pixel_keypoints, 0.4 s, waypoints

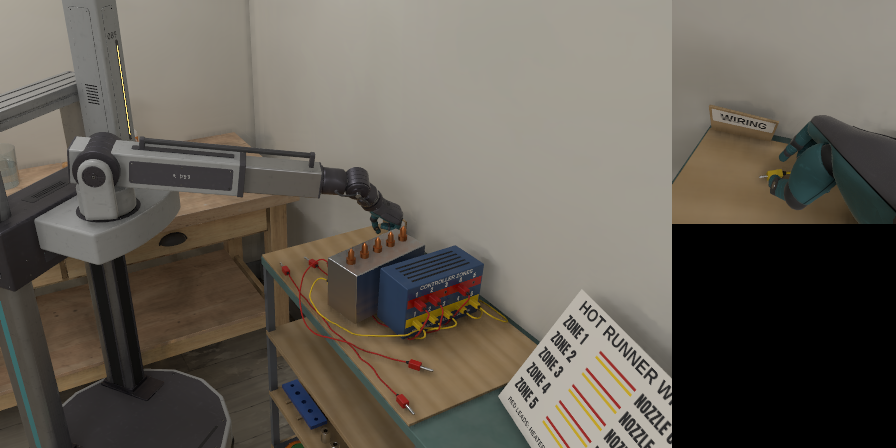R 144 16 1966, -10 70 70, 98 -4 18, 8, tips 15 29 122, 16 66 123, 6 37 87, -9 31 78, -18 32 71. Base. Camera 1884, 1 -88 -48

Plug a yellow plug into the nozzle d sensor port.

R564473510547520501556516509t500499501i500500500m501500500r500500500l500500500 B500500500
